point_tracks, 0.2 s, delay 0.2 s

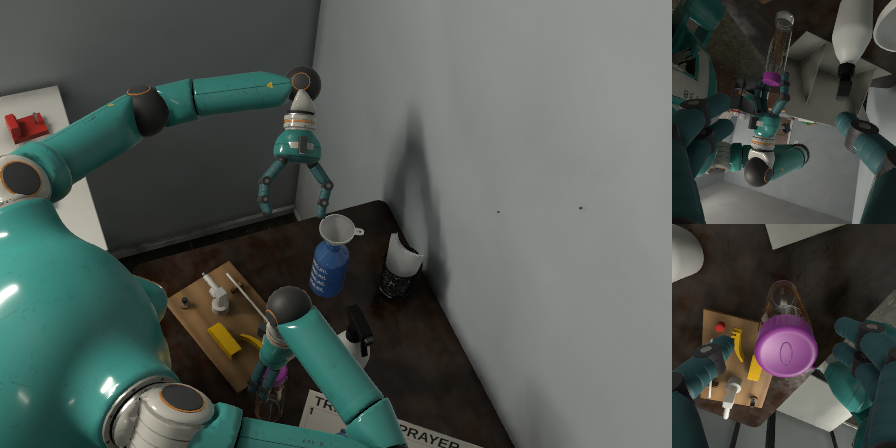R -108 265 1545, -15 56 82, -51 67 -55, 83, tips 0 -51 146, 12 49 147, -12 49 147. L -78 -29 1609, -6 100 -3, 96 7 26, 86, tips 0 52 145, 12 -51 147, -12 -51 147. Base. Camera 2300, 11 -56 -82
0: (281.2, 340.1, 1.447)
1: (290.3, 348.5, 1.573)
2: (259.0, 392.0, 1.516)
3: (0.000, -0.051, 0.146)
4: (0.012, 0.049, 0.147)
5: (-0.012, 0.049, 0.147)
10: (297.4, 144.1, 1.612)
11: (320.8, 209.8, 1.623)
12: (265.5, 205.6, 1.595)
13: (0.000, 0.052, 0.145)
14: (0.012, -0.051, 0.147)
15: (-0.012, -0.051, 0.147)
base: (0.000, 0.000, 0.000)

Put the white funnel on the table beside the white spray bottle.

0: (282.7, 329.3, 1.413)
1: (292.5, 337.9, 1.540)
2: (259.3, 383.7, 1.482)
3: (0.000, -0.052, 0.145)
4: (0.012, 0.052, 0.147)
5: (-0.012, 0.052, 0.147)
10: (297.4, 144.0, 1.612)
11: (320.8, 209.7, 1.623)
12: (265.4, 205.6, 1.595)
